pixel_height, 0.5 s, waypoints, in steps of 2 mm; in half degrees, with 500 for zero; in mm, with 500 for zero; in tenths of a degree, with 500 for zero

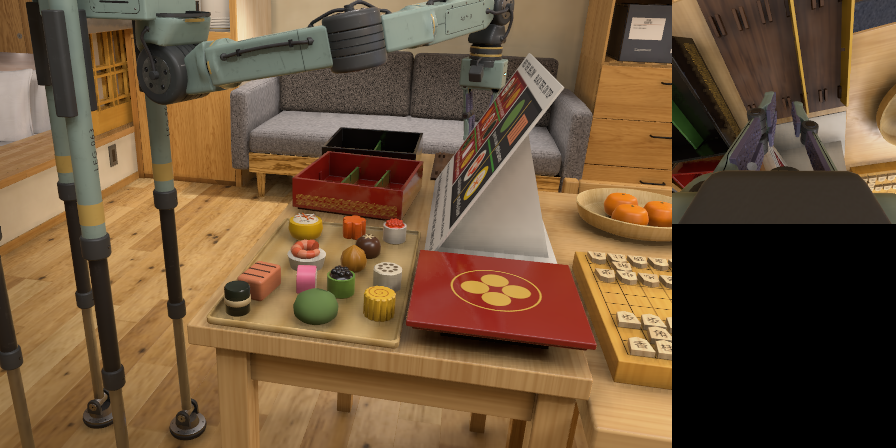R 302 278 1246, 0 100 0, 91 0 -42, 20. Base. Camera 1133, 1 37 93, 100 -2 0

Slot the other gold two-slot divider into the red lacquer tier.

R491140414500474499500 B500500500
